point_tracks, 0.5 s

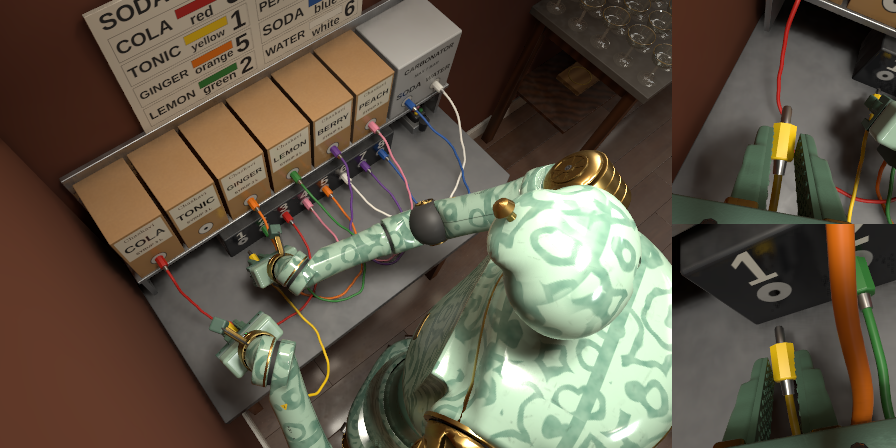R -188 89 1234, -53 -6 84, 77 -44 45, 17. L -200 207 1003, -49 -7 87, 67 -66 33, 18. Base. Camera 1212, 2 -43 -90
0: (278.5, 266.7, 1.132)
1: (249.8, 263.9, 1.225)
2: (263.0, 256.5, 1.242)
10: (253.8, 346.7, 0.898)
11: (239.2, 322.7, 1.009)
12: (224.9, 336.9, 0.996)
base: (0.000, 0.000, 0.000)

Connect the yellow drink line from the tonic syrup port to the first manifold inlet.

0: (273.1, 253.1, 1.139)
1: (247.1, 250.8, 1.234)
2: (254.1, 246.7, 1.244)
10: (253.9, 346.7, 0.898)
11: (236.0, 326.0, 1.006)
12: (228.4, 333.5, 0.999)
